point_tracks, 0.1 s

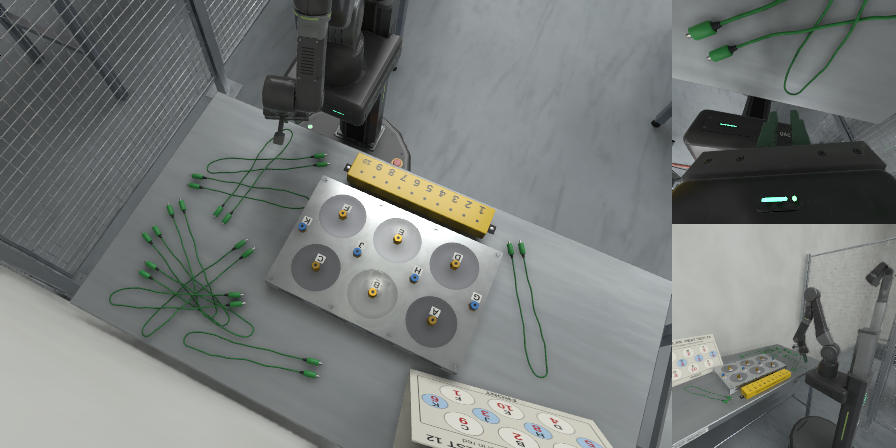R -121 -285 1325, 3 4 100, -100 -6 3, 18. Base. Camera 1195, 0 -38 -93
0: (284.6, 105.4, 1.205)
1: (297.3, 118.1, 1.324)
2: (283.5, 117.4, 1.325)
base: (0.000, 0.000, 0.000)

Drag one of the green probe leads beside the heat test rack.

0: (284.1, 106.0, 1.209)
1: (296.9, 118.6, 1.329)
2: (283.2, 117.8, 1.330)
